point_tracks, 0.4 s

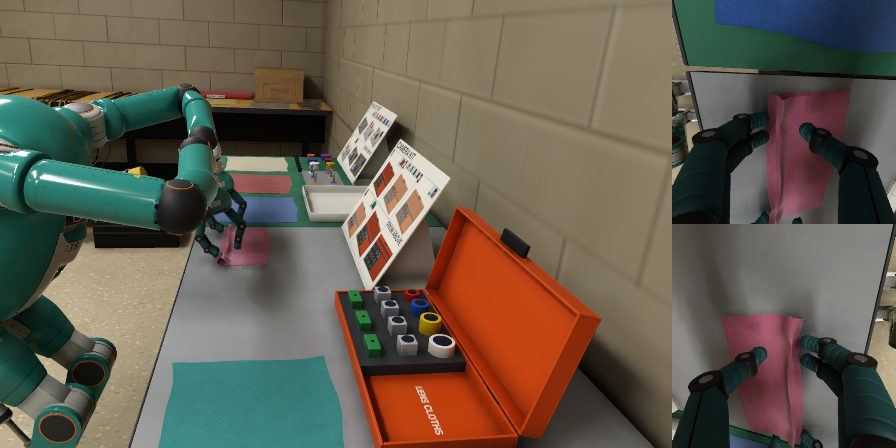R -265 53 1242, 20 91 36, -97 24 -6, 36, tips 0 -27 146, 12 26 147, -12 26 147. L -290 -1 1405, 20 91 36, 97 -24 6, 32, tips 0 26 145, 12 -24 146, -12 -24 146. Base. Camera 518, 5 -94 -34
0: (209.9, 198.8, 1.199)
1: (236.0, 242.4, 1.244)
2: (213.0, 248.0, 1.241)
3: (0.000, -0.027, 0.146)
4: (0.012, 0.026, 0.147)
5: (-0.012, 0.026, 0.147)
10: (215.0, 181.0, 1.361)
11: (237.2, 220.3, 1.406)
12: (218.2, 225.0, 1.403)
13: (0.000, 0.026, 0.145)
14: (0.012, -0.024, 0.146)
15: (-0.012, -0.024, 0.146)
base: (0.000, 0.000, 0.000)

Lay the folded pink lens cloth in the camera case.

0: (209.9, 187.0, 1.190)
1: (237.9, 231.0, 1.235)
2: (211.3, 237.4, 1.232)
3: (0.000, -0.031, 0.146)
4: (0.012, 0.030, 0.147)
5: (-0.012, 0.030, 0.147)
10: (214.9, 176.3, 1.356)
11: (237.8, 215.7, 1.401)
12: (217.6, 220.6, 1.398)
13: (0.000, 0.027, 0.145)
14: (0.012, -0.026, 0.146)
15: (-0.012, -0.026, 0.146)
